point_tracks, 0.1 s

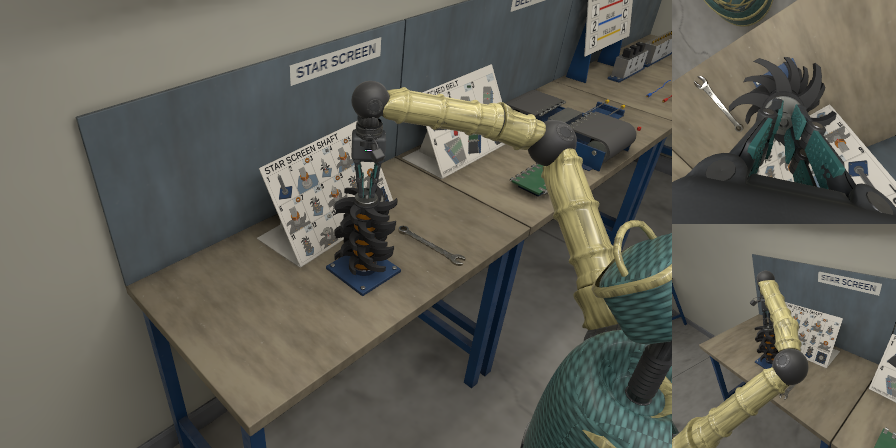R 77 -93 1434, -1 82 57, -100 -3 4, 14. Base. Camera 1062, 0 -80 -60
0: (367.6, 142.9, 1.365)
1: (372.6, 186.1, 1.433)
2: (358.9, 185.7, 1.434)
base: (0.000, 0.000, 0.000)

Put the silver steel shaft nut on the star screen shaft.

0: (367.7, 145.7, 1.365)
1: (369.8, 188.0, 1.436)
2: (361.7, 187.7, 1.437)
